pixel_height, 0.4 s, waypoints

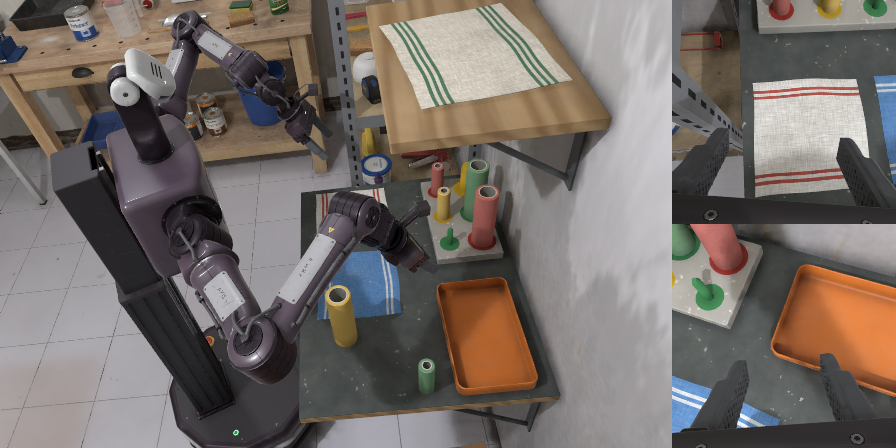R 88 915 742, 51 83 24, 44 0 -90, 56. L -134 890 1144, 56 83 -6, -11 0 -99, 85. Base. Camera 1114, -9 72 68, 99 12 0

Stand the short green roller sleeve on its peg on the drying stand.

R427292193500503500503 L325143224 B500500500
